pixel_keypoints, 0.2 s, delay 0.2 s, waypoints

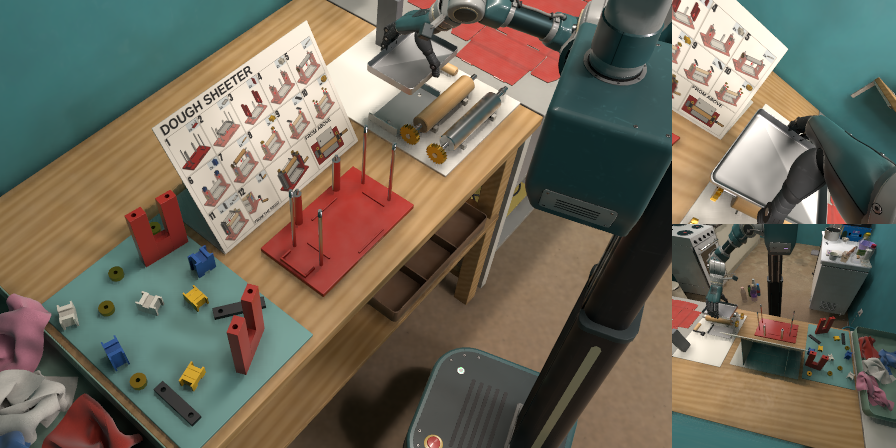R 155 -350 1541, -1 60 80, -76 -52 38, 96, tips 15 -23 117, 21 109 122, 4 108 123, -12 108 121, -28 105 102. Base. Camera 1220, 0 -60 -80

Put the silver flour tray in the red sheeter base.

R587203457604294458559256460t496507502i499488504m500497500r501491502l500501500 B499500500
